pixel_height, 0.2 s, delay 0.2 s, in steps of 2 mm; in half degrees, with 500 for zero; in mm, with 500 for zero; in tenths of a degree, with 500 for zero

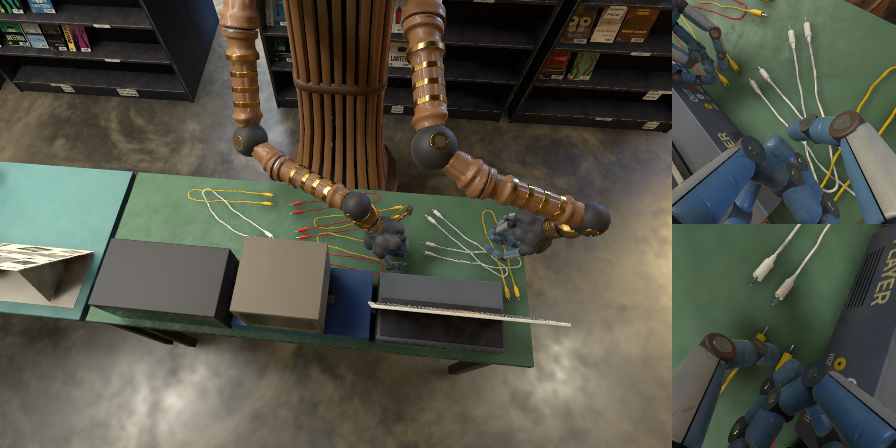R 179 1225 440, 53 82 -24, -31 -7 -95, 23, tips 0 -20 175, -25 0 113, 0 23 179, 12 0 158. L 432 1125 454, -56 82 15, 27 0 96, 21, tips 0 19 176, -25 0 114, 0 -22 179, 12 0 157. Base. Camera 2061, -2 91 41, 100 3 0

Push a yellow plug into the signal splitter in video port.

R403248415500506500499t500501499i499500500m500500500r502500499 L490239468500500500501t500500500i500500500m500500500r502500499 B500500500
